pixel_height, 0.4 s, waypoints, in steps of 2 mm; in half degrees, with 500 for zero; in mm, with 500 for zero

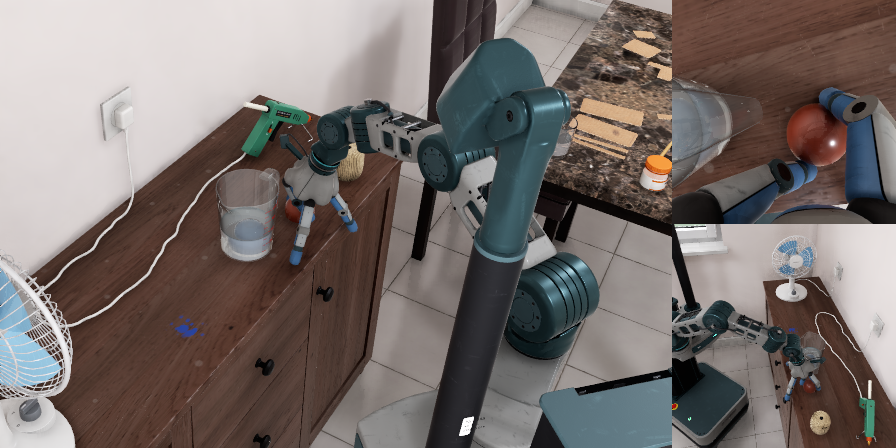R -3 1113 1378, -31 94 12, 95 30 8, 73, tips 0 34 137, 64 0 163, 0 126 136, -125 0 136. Camera 1930, 5 63 77, 100 -8 0

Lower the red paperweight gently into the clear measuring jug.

R292210417498500500507t500493506i484500500m500500500r500500500
